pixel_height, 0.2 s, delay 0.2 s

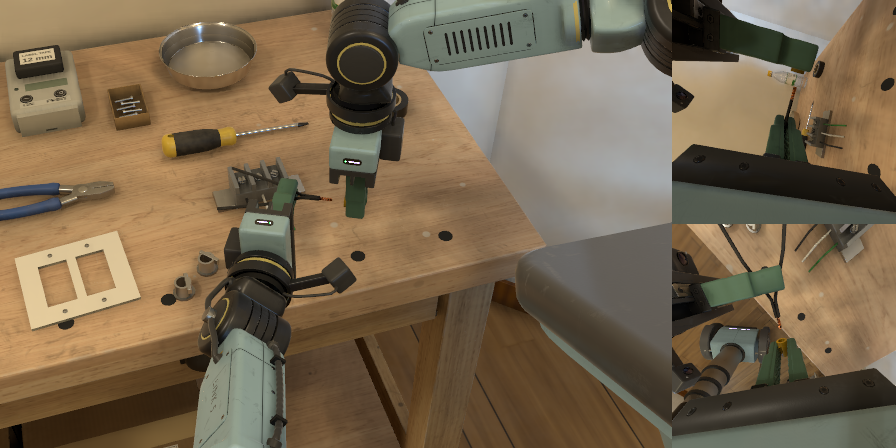R 37 678 717, 1 100 0, 15 -1 99, 11. L -41 684 735, 16 0 99, 2 100 -1, 3. Camera 813, 1 71 71, 100 -2 0

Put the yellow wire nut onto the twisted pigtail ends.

R350199133500500500497 L286192129500500500497
